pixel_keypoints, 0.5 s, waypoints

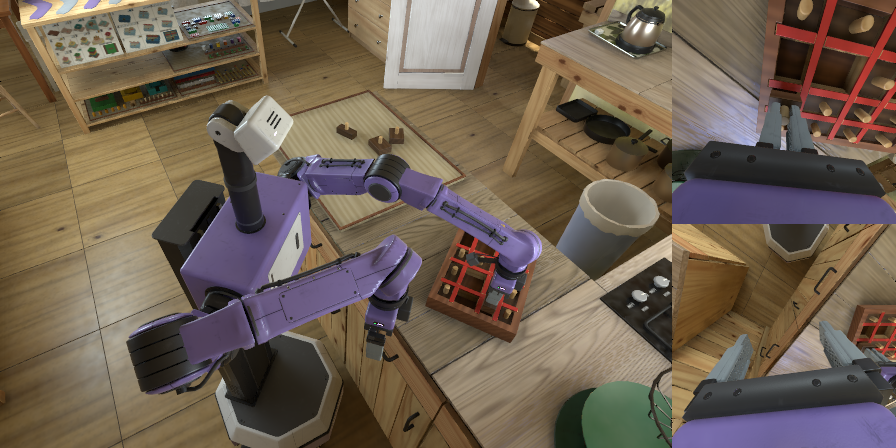R 85 200 795, 0 66 75, 30 -72 63, 94. L 415 191 1096, 0 66 75, 46 -67 58, 14. Base. Camera 1067, 0 -66 -75

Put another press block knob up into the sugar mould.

R549605501 L671569504657602502655613506 B500500500
